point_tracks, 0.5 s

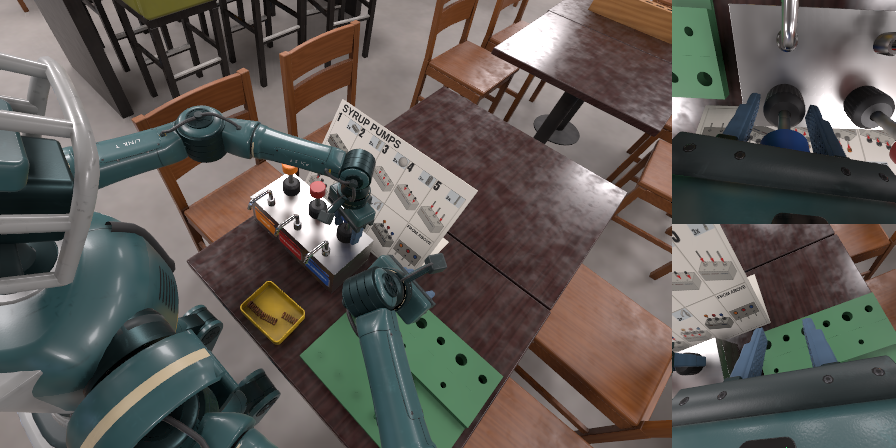R 155 115 676, 52 9 85, 58 69 -43, 44. L 26 14 856, -8 57 82, -56 -70 44, 55. Base. Camera 850, 7 -57 -82
0: (392.8, 288.1, 0.574)
1: (405.9, 271.1, 0.690)
2: (428.9, 297.1, 0.662)
10: (351.5, 197.4, 0.758)
11: (337.0, 217.9, 0.872)
12: (355.1, 240.3, 0.839)
base: (0.000, 0.000, 0.000)

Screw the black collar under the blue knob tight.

10: (351.7, 197.3, 0.757)
11: (330.3, 229.7, 0.850)
12: (361.3, 227.6, 0.860)
